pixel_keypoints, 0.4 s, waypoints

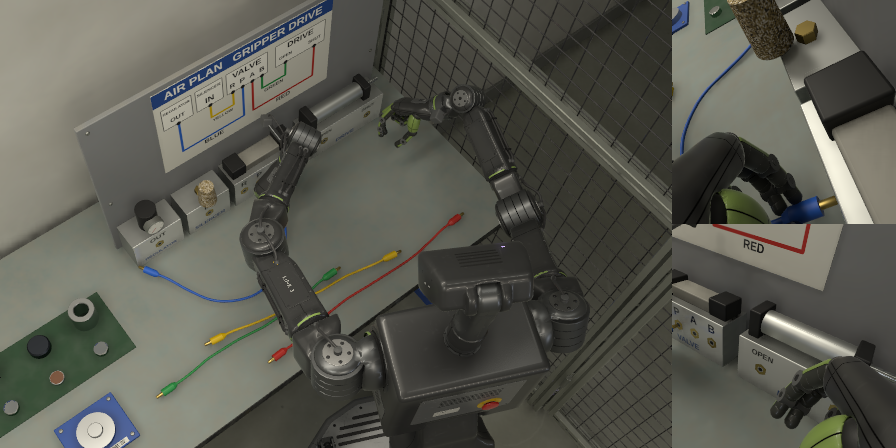R 134 -211 2088, -40 68 62, -76 -62 18, 30, tips 15 25 124, 24 70 125, 6 70 125, -10 40 66, -21 39 59. L -158 -76 2079, -3 24 97, 68 -71 19, 10, tips 15 -34 125, 24 -59 126, 6 -59 126, -10 -41 63, -21 -40 56. Base. Camera 1856, 6 -48 -88

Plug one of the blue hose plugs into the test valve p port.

R576313500563379499545359500t500500500i500500500m500500500r500500499l500500500 L430428501436445500430454501t501493498i499503499m500503499r500499498l500500499 B500500500
